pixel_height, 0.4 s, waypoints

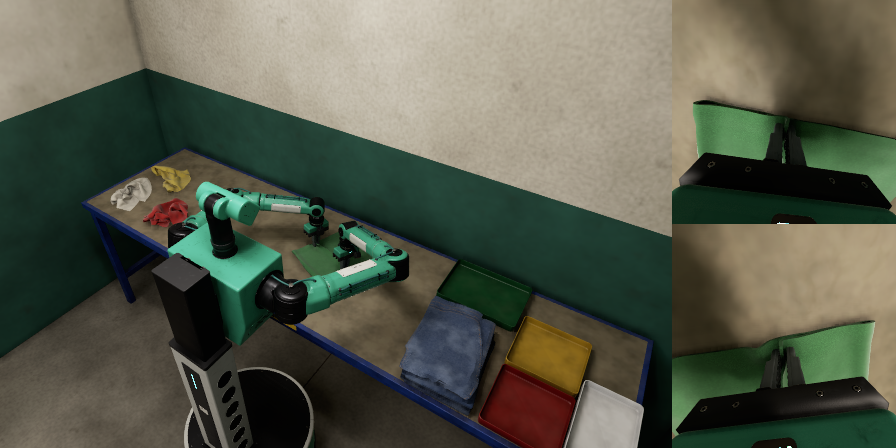R 35 1452 1483, -10 99 -7, -80 -12 -59, 9. L -95 1451 1649, -5 100 -4, 80 6 59, 6. Base. Camera 1470, 0 63 78, 100 0 0

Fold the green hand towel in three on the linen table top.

R342268015498500502497 L315243016501500499501 B500500500
